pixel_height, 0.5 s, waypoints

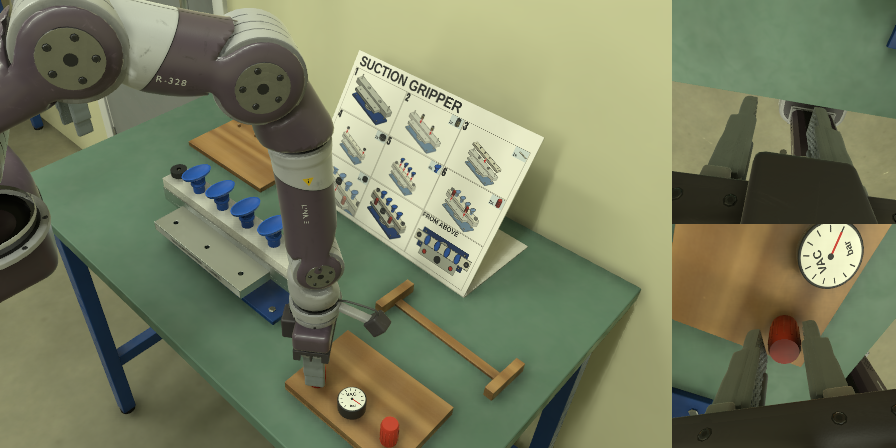R -27 785 586, 0 100 0, -15 0 -99, 32. L -466 626 1004, 0 100 0, 71 0 -70, 44. Base. Camera 838, 0 65 76, 100 0 0

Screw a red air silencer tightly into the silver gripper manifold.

R317366053500500499489 L075121212 B500500500
